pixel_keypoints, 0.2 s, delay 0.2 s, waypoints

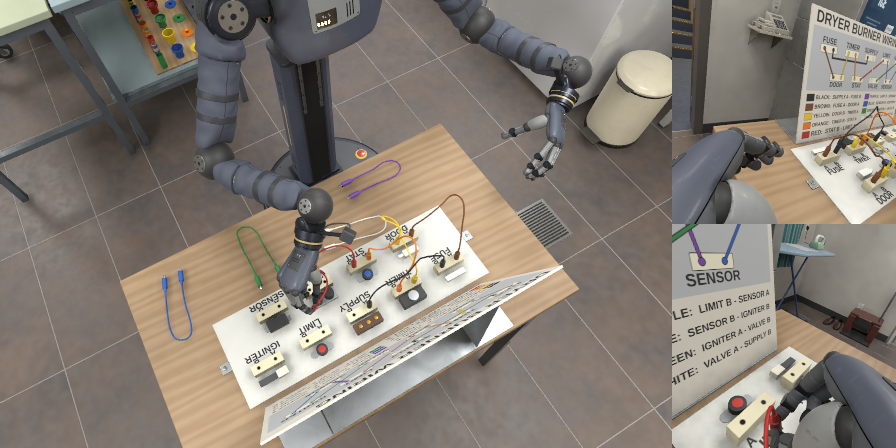R -51 175 1093, 25 75 61, -66 60 -46, 1, tips 14 35 124, 16 58 125, 6 44 68, -10 41 61, -21 40 55. L 421 -165 1183, -74 52 43, -27 -81 53, 96, tips 15 12 123, 21 -106 124, 4 -106 125, -13 -107 122, -28 -104 102. Camera 1131, -4 -46 -89

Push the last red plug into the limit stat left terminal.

R460583503485640490479647495t501505499i501496499m500500500r500500500l500500500 L727346500
